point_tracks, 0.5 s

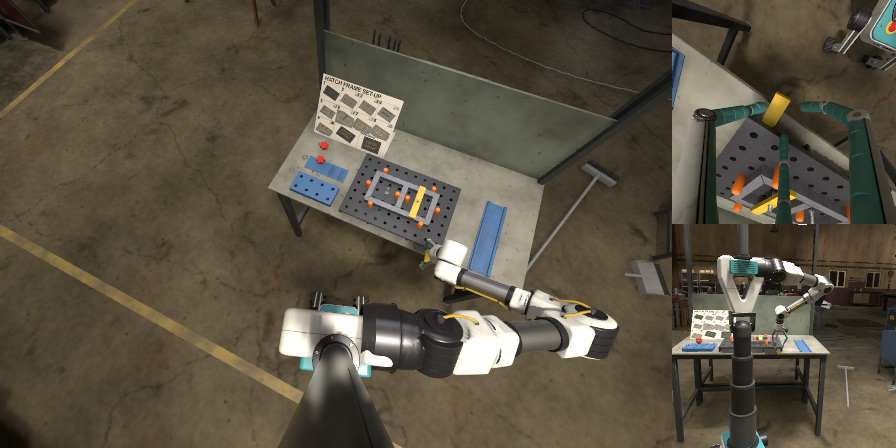R 412 147 1186, 6 17 98, -96 -27 11, 59, tips 0 -36 200, 31 18 200, -31 18 200. Base. Camera 2041, -1 -36 -93
0: (435.9, 254.7, 1.068)
1: (436.4, 258.6, 1.182)
2: (418.8, 253.6, 1.190)
3: (0.000, -0.036, 0.200)
4: (0.031, 0.018, 0.200)
5: (-0.031, 0.018, 0.200)
base: (0.000, 0.000, 0.000)

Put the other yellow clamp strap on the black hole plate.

0: (433.3, 258.2, 1.092)
1: (434.5, 259.0, 1.208)
2: (417.3, 254.6, 1.216)
3: (0.000, -0.035, 0.200)
4: (0.031, 0.017, 0.200)
